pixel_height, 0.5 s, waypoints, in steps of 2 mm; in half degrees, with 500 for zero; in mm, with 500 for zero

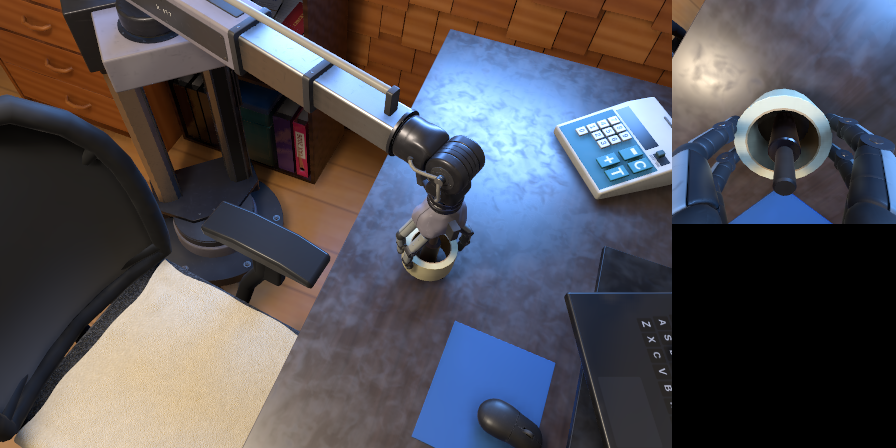R 191 889 539, 0 100 0, 93 0 37, 88, tips 18 -53 147, 18 51 147, -18 53 147, -18 -53 147. Camera 1684, 1 83 55, 100 -1 0

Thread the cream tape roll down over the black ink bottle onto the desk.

R429250390500500500485t499517500i502474498m502472498r502529498
